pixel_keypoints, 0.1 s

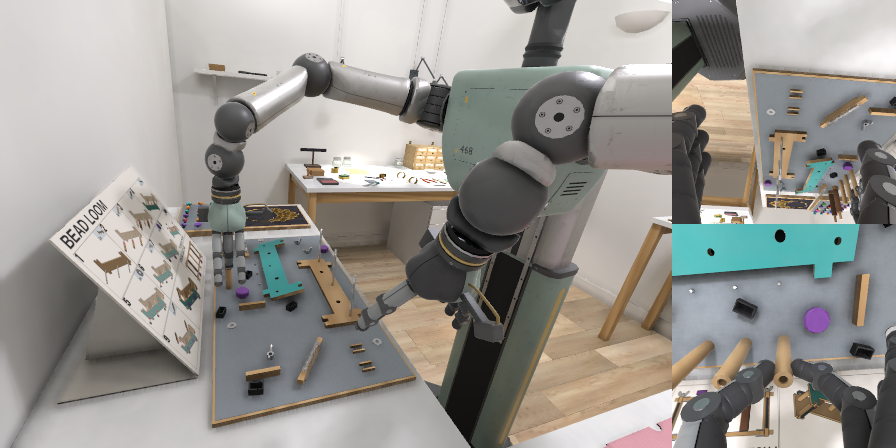R -247 84 739, -9 93 37, 32 38 -87, 11, tips 0 -16 144, 23 90 139, 0 13 146, -23 90 139. L 110 134 471, -21 69 69, -94 4 -33, 126, tips 0 76 145, 23 -74 147, 0 -74 147, -23 -74 147. Camera 456, 9 -93 -37

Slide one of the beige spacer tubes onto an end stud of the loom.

R391476496393546490393553503t500507497i500498501m500490496r500498501 L610561500
